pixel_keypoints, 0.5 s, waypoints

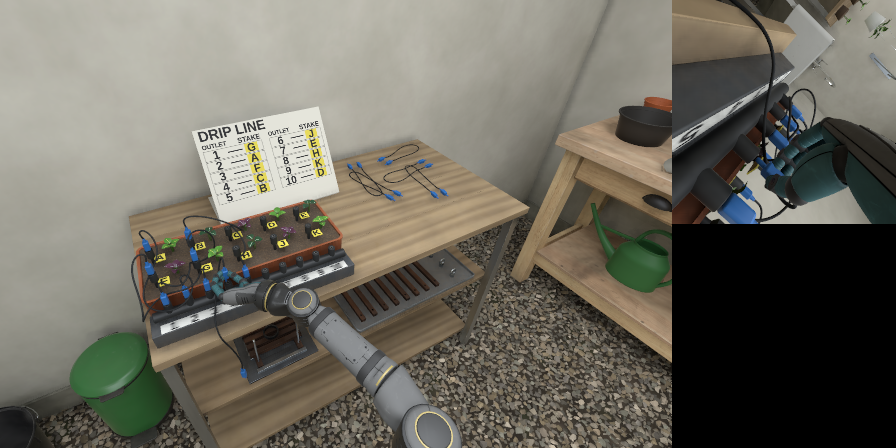R -250 118 809, -52 -50 69, -85 33 -41, 4, tips 13 31 104, 17 48 104, 4 48 105. Base. Camera 1544, 0 -78 -63

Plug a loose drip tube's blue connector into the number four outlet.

R408628499394575499387579502t501513495i500493497m500495497 B500500500
